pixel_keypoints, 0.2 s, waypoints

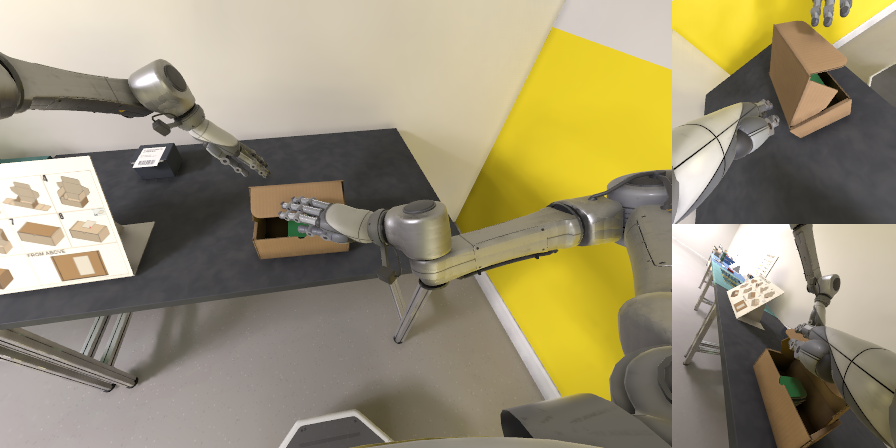R -30 46 575, -36 46 81, -80 -59 -2, 39, tips 31 105 101, 29 155 105, 4 166 110, -19 157 105. L -293 -121 692, -25 69 68, -93 1 -36, 38, tips 30 -105 101, 29 -155 105, 5 -162 115, -19 -156 105. Base. Camera 1452, 0 -67 -75

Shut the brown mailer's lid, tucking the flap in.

R506490501495540501476519501t500500500i500500500r500499500 L405371504395432506415433502t500500500i500501500m500496495r500499500 B500500500
